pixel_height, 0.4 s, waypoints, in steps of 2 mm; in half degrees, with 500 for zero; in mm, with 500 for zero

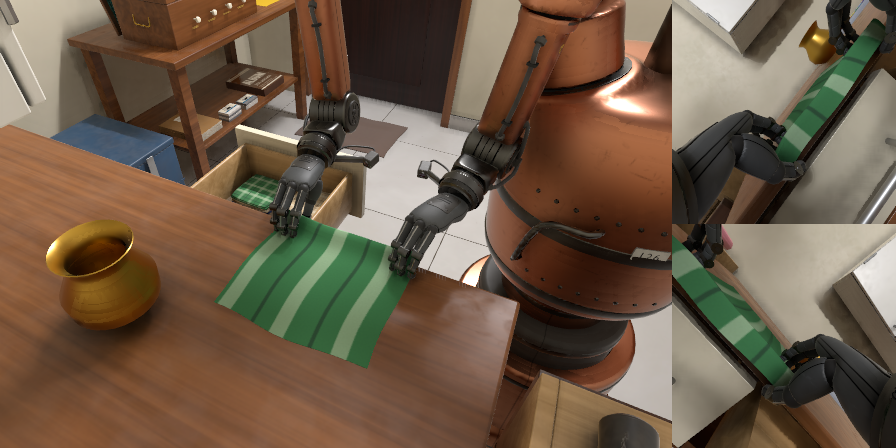R -63 457 497, -20 84 -51, -32 -54 -78, 34, tips 13 16 104, 18 62 105, 3 63 105, -11 61 103. L 96 457 422, -35 84 -41, 57 54 63, 33, tips 13 -17 104, 18 -62 105, 4 -63 105, -11 -60 102. Camera 1319, 0 67 74, 100 1 0

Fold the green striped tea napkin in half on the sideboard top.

R298221434500500500494t500499500i500492500m500492500r500490500 L406257434500500500488t500494500i500506500m500508500r500510500
